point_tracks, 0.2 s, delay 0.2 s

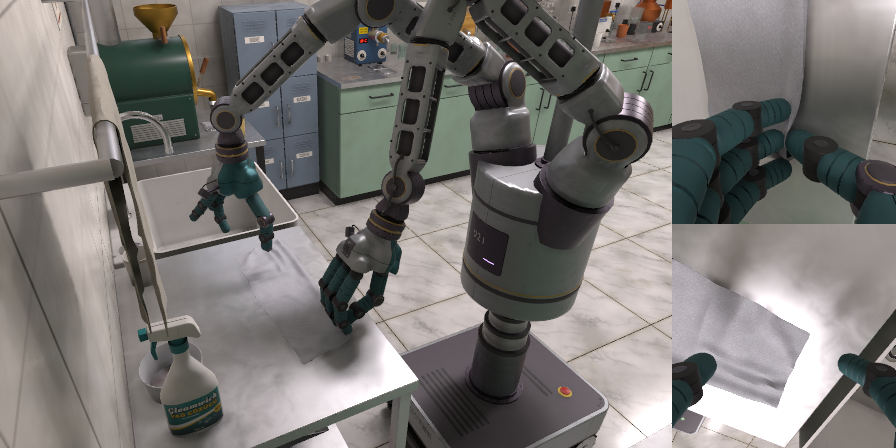R -267 24 1380, 1 85 52, -81 -30 50, 134, tips 0 -90 232, 37 164 207, 0 72 235, -37 164 207. L 18 222 1163, -37 87 31, 82 15 55, 0, tips 0 16 230, 37 -5 233, 0 -11 235, -37 -3 232. Camera 1695, 0 -86 -52
0: (237.0, 194.5, 1.317)
1: (261.6, 239.8, 1.342)
2: (223.2, 223.5, 1.418)
3: (0.000, -0.090, 0.232)
4: (0.037, 0.164, 0.207)
5: (0.000, 0.072, 0.235)
6: (-0.037, 0.164, 0.207)
10: (361.7, 273.0, 1.126)
11: (345.6, 314.8, 1.169)
12: (338.9, 314.4, 1.158)
13: (0.000, 0.016, 0.230)
14: (0.037, -0.005, 0.233)
15: (0.000, -0.011, 0.235)
16: (-0.037, -0.003, 0.232)

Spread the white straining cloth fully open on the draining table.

0: (236.4, 195.3, 1.315)
1: (255.0, 240.1, 1.342)
2: (228.5, 225.0, 1.412)
3: (0.000, -0.074, 0.232)
5: (0.000, 0.053, 0.235)
10: (361.5, 273.1, 1.126)
11: (345.4, 314.9, 1.169)
12: (338.7, 314.5, 1.158)
13: (0.000, 0.011, 0.228)
15: (0.000, -0.004, 0.232)
16: (-0.037, -0.003, 0.233)
